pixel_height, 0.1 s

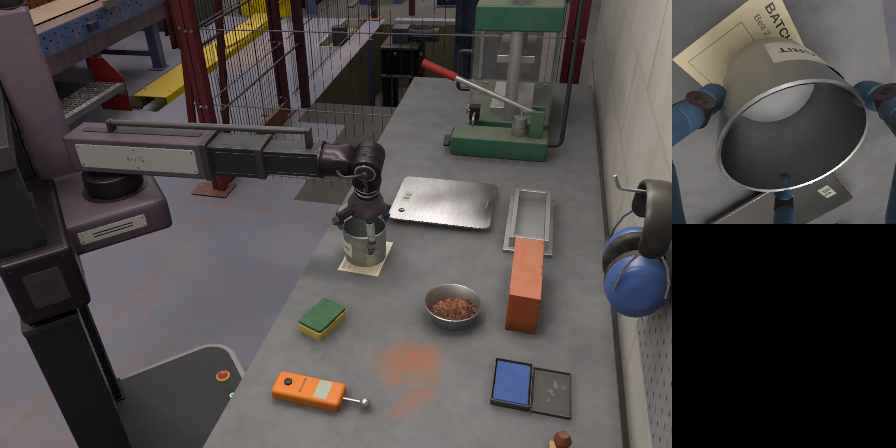R 18 849 1242, -5 95 30, -16 -30 94, 103, tips 0 -55 148, 53 33 147, -52 30 147. Camera 926, -4 55 83, 100 7 0

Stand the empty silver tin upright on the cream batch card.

R365231077500500500501t500499500i501501500m499500500
